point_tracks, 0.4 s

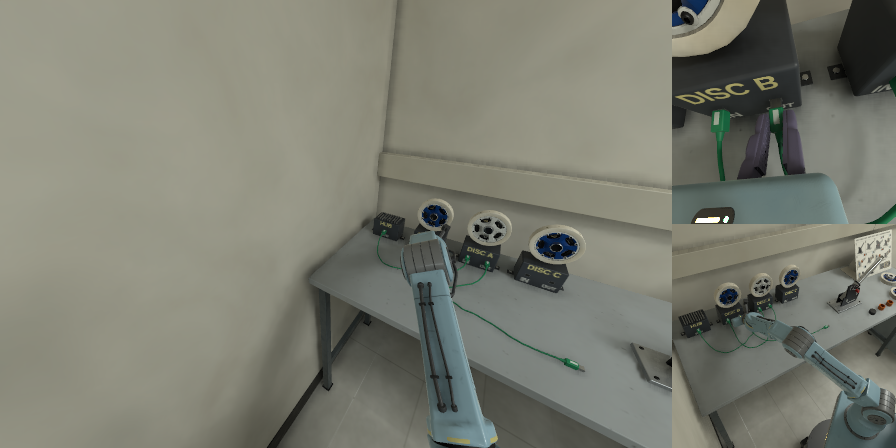R 425 106 975, 47 13 87, 83 27 -49, 15. Base. Camera 626, 0 -87 -50
0: (431.7, 246.7, 0.870)
1: (430.3, 246.4, 0.984)
2: (438.8, 249.0, 0.967)
base: (0.000, 0.000, 0.000)

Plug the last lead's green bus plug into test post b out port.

0: (432.4, 244.8, 0.883)
1: (432.7, 245.2, 0.992)
2: (437.5, 246.7, 0.983)
